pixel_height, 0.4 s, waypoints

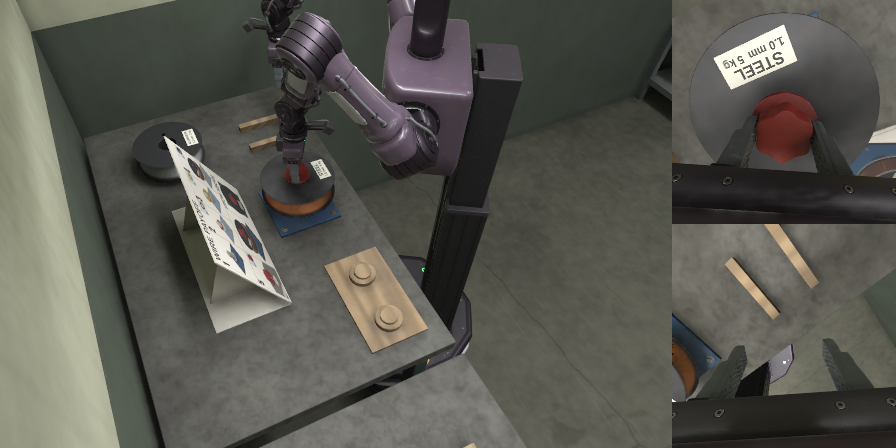R -147 951 1339, 0 100 0, 16 0 99, 75. L -98 1031 1036, 0 100 0, -7 0 -100, 51. Base. Camera 1173, 0 77 64, 100 -1 0

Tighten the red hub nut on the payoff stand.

R282074222 L296168143500496500515 B500500500
